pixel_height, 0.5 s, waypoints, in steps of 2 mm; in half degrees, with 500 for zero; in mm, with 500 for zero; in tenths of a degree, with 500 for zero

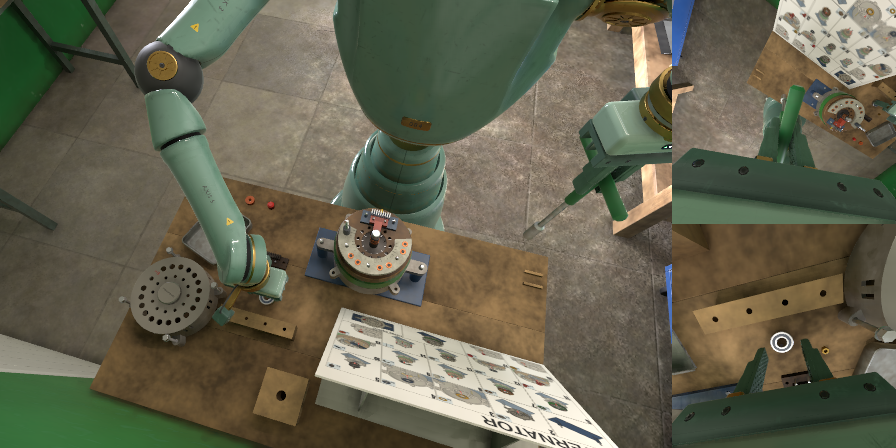R -146 772 194, 0 100 0, -96 0 26, 47. L 317 402 238, 0 100 0, -100 0 -7, 14. Base. Camera 1574, 0 91 41, 100 0 0

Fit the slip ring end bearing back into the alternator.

R267296387500501500500 L593181586500500500486 B500500500
